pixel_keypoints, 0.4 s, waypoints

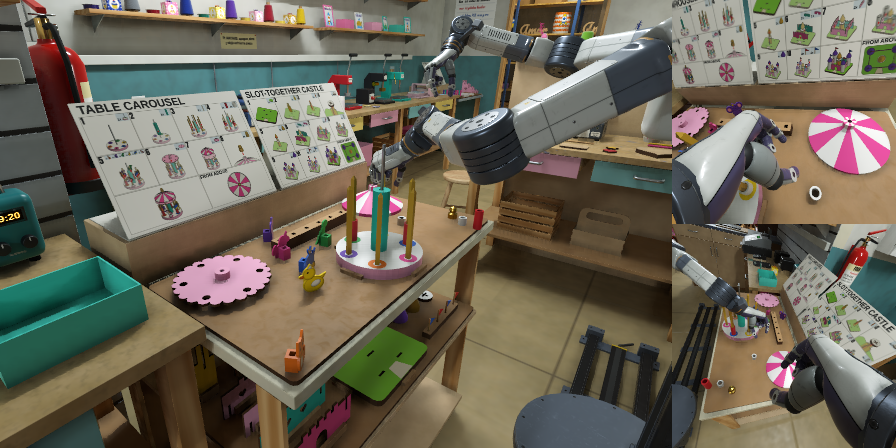R 328 -404 1231, 12 99 3, -93 13 -34, 21, tips 15 22 124, 15 72 125, 6 43 74, -10 41 66, -21 39 59. L 138 -117 1109, 5 68 73, 99 7 -14, 26, tips 15 -18 125, 15 -76 126, 6 -44 75, -10 -40 66, -22 -39 59. Base. Camera 471, 0 -92 -39

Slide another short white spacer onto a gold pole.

R600244500610302499600303501t500500500i500500500m500500500r500500500l500500500 L563419533570471522557469529t500500500i500500500m500500500r500500500l500500500 B500500500
